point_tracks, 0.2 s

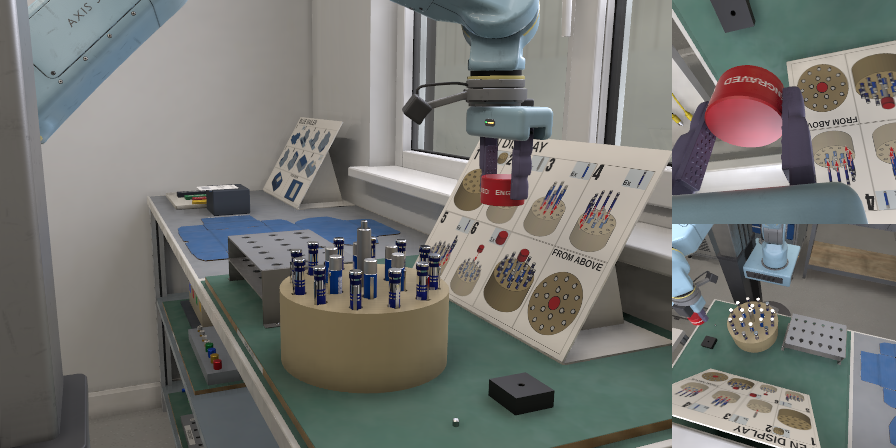R 180 -48 738, 1 98 20, -36 -19 91, 47. Camera 350, 0 -98 -20
0: (494.7, 74.7, 0.714)
1: (507.7, 185.0, 0.708)
2: (474.2, 177.7, 0.769)

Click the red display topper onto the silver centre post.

0: (460.3, 74.9, 0.732)
1: (470.1, 181.9, 0.730)
2: (444.4, 176.0, 0.782)
